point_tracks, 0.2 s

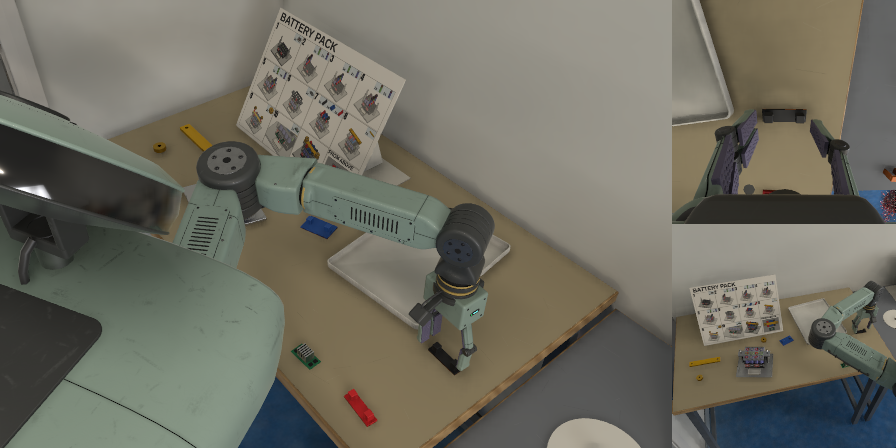R 181 199 1105, 0 74 67, 60 54 -60, 68. Base. Camera 925, 0 -75 -67
0: (453.8, 294.7, 1.025)
1: (427.0, 327.2, 1.131)
2: (464.1, 361.5, 1.079)
base: (0.000, 0.000, 0.000)

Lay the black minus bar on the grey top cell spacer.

0: (452.6, 299.9, 1.034)
1: (426.4, 332.1, 1.140)
2: (462.8, 366.3, 1.087)
